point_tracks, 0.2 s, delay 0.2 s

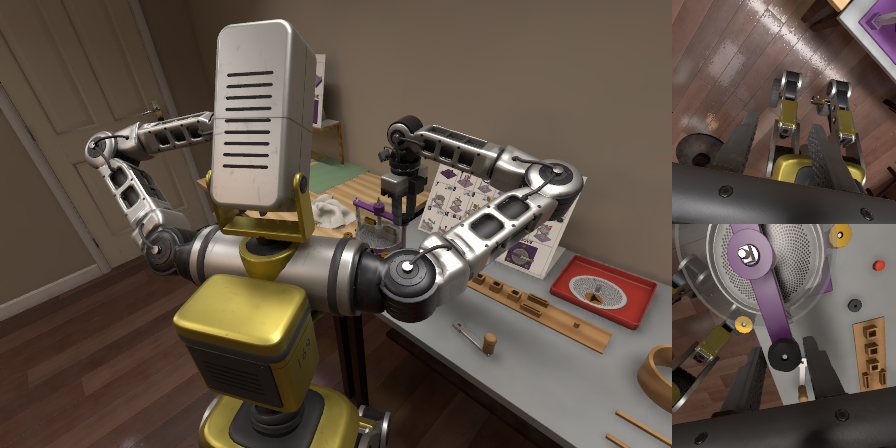R 167 -19 822, 9 84 53, 77 -40 50, 37. L -200 -35 801, 10 84 54, 93 11 -35, 48. Base. Camera 704, -10 -84 -54
0: (403.7, 170.2, 0.758)
1: (395.1, 219.9, 0.808)
2: (410.5, 210.9, 0.836)
10: (238.7, 161.4, 0.737)
11: (263.6, 209.7, 0.789)
12: (239.6, 207.0, 0.813)
base: (0.000, 0.000, 0.000)

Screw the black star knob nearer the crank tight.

0: (403.7, 170.1, 0.758)
1: (400.2, 216.9, 0.817)
2: (405.6, 213.7, 0.827)
